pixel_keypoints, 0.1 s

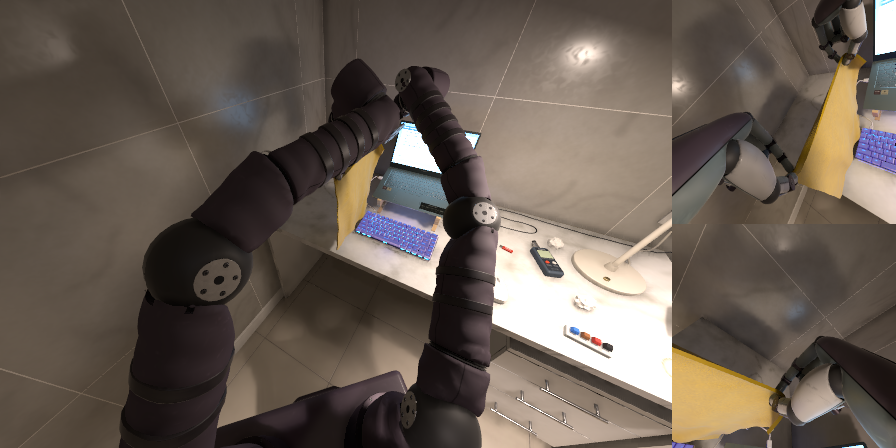R 132 -288 787, -8 54 84, -73 -60 32, 0, tips 17 34 140, 15 50 141, 7 38 65, -9 36 57, -23 36 52. L 5 -142 625, 0 74 67, 43 61 -67, 0, tips 14 -32 140, 15 -47 141, 7 -38 66, -9 -36 57, -23 -35 52. Camera 668, 0 -74 -67

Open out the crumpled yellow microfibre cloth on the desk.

R545327501t499515495i502487494m500500500r500500500l500499500 L501357500t502484495i502513494m500500500r500501501l500501500
